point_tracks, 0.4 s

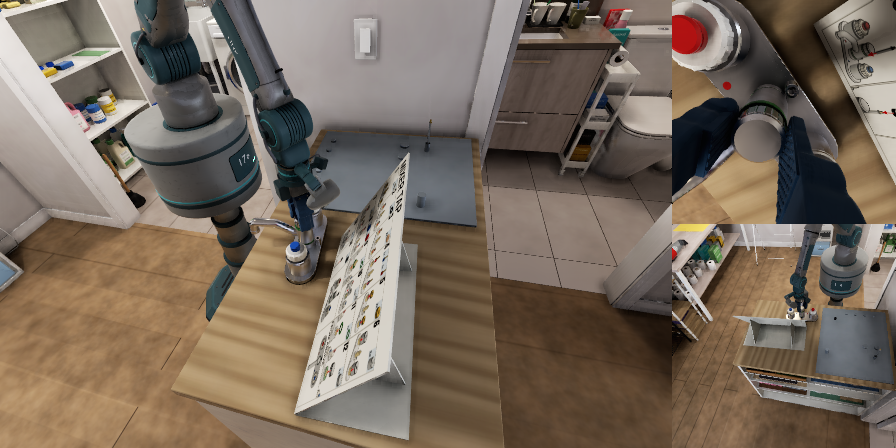R -71 -1 748, 8 71 70, 49 58 -65, 34. Base. Camera 615, -8 -71 -70
0: (296.1, 181.4, 0.664)
1: (299.6, 216.0, 0.766)
2: (309.8, 229.6, 0.731)
base: (0.000, 0.000, 0.000)

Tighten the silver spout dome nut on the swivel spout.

0: (294.3, 182.1, 0.664)
1: (301.7, 216.7, 0.764)
2: (304.4, 230.5, 0.730)
